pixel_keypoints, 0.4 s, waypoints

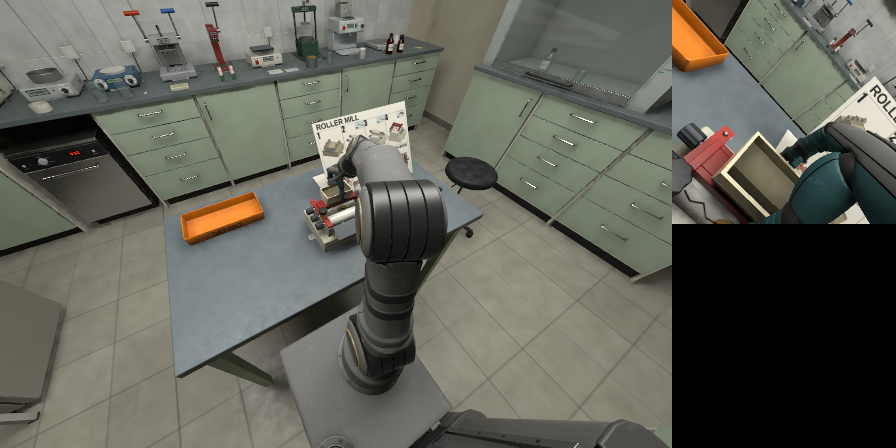R 0 -111 721, 0 64 76, -48 -67 57, 65, tips 13 -1 104, 17 75 108, 3 79 105. Base. Head -29 50. Camera 641, 0 -65 -76

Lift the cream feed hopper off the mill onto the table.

R499399500503455511495439489t500510500i500495497m500488500 B500500500 E500500
